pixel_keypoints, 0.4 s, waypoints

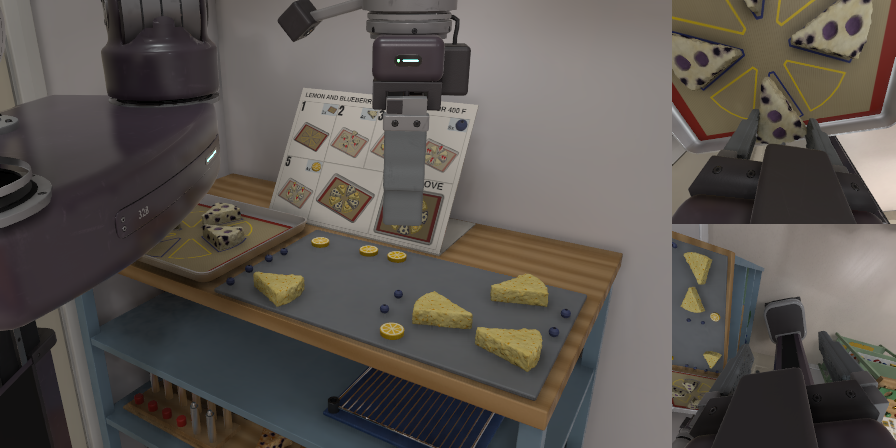R 56 -31 491, 1 93 37, -11 37 -92, 94. L -350 -4 1139, 1 93 36, 58 29 -76, 66. Base. Camera 480, -1 -93 -37

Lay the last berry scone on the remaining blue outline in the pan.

R572220502 L309405500323504503311487498 B500500500
